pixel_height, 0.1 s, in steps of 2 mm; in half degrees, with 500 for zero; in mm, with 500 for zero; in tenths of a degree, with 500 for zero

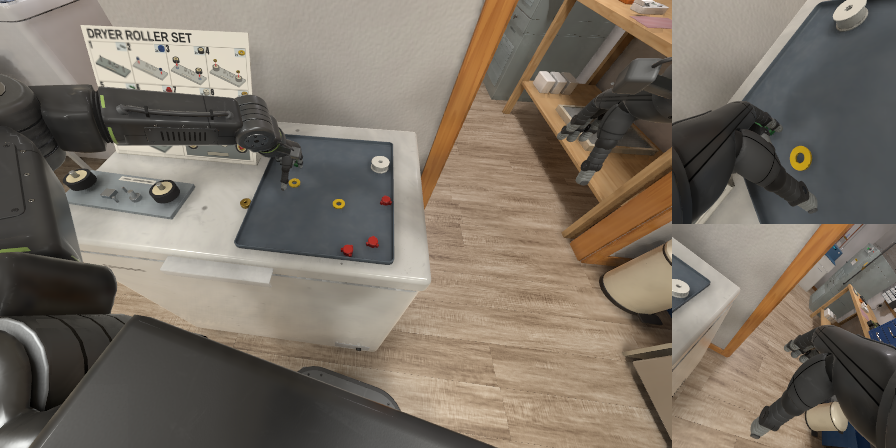R 336 225 287, 0 100 0, 30 0 95, 81, tips 13 -10 103, 18 89 104, 3 89 105, -11 90 102, -24 88 86. L -109 433 471, -3 100 -9, -33 -10 -94, 57, tips 13 9 104, 13 -85 105, 5 -36 63, -9 -34 56, -18 -33 50. Base. Camera 1317, 0 81 59, 100 0 0

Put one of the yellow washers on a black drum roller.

R574153546500500500500 L292176438500500500484t500489496i500514488m500500500r500500500l500500500
